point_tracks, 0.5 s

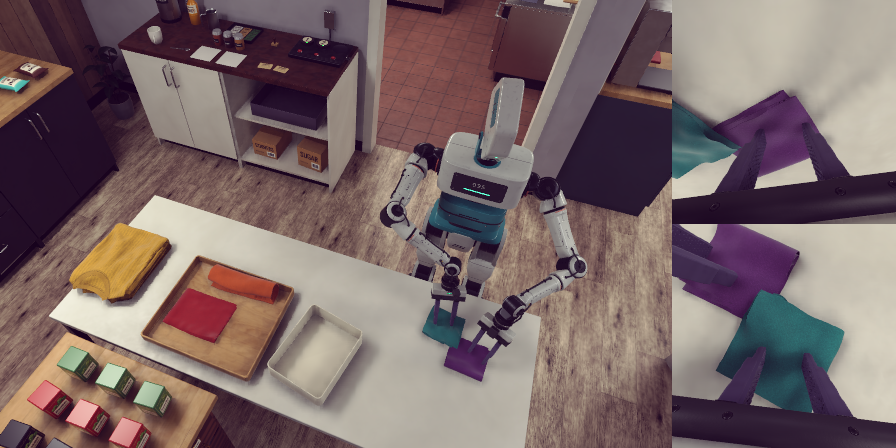R 435 393 1882, -4 90 44, -99 -8 8, 54. L 545 504 1788, -36 81 46, 67 56 -48, 54. Base. Camera 1721, -1 -64 -77
0: (446.7, 295.7, 1.829)
1: (451.7, 321.1, 1.879)
2: (433.2, 319.3, 1.885)
10: (492.8, 332.1, 1.733)
11: (484.8, 361.0, 1.770)
12: (469.0, 347.5, 1.806)
base: (0.000, 0.000, 0.000)

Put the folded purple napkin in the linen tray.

0: (447.4, 282.0, 1.867)
1: (452.0, 305.4, 1.928)
2: (433.9, 303.7, 1.934)
10: (491.2, 317.4, 1.770)
11: (482.9, 345.1, 1.813)
12: (468.4, 331.5, 1.850)
